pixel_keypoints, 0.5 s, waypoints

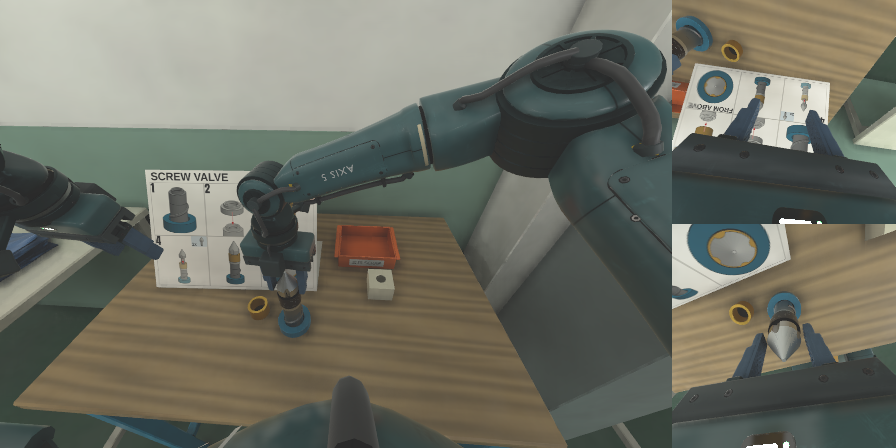R -94 117 432, 0 79 61, 99 9 -11, 50. L -334 42 369, 5 53 85, -99 -8 11, 63. Base. Camera 495, 0 -79 -61

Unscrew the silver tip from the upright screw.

R441519498446570545457609450 L217471501
